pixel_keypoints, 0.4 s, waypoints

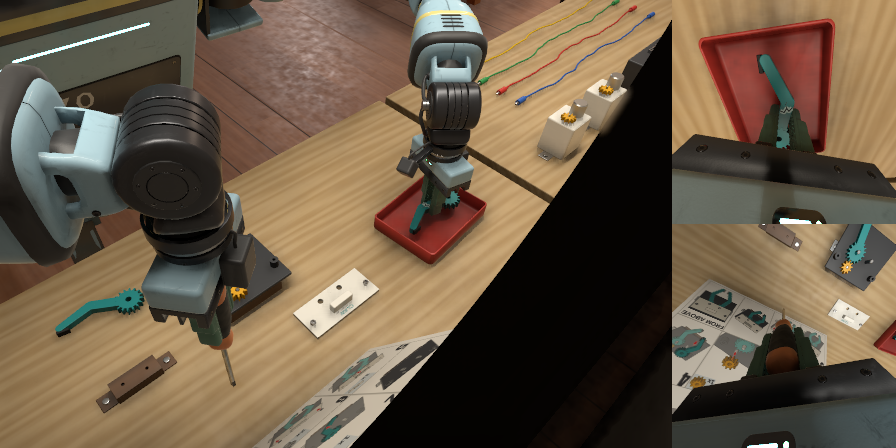R -118 92 509, -2 68 73, 14 -72 67, 29. L 171 -37 927, -2 67 74, -45 -66 60, 15. Base. Camera 688, 2 -68 -74

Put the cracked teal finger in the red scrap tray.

R358516500376649519383624481 L603403515589473509595484518
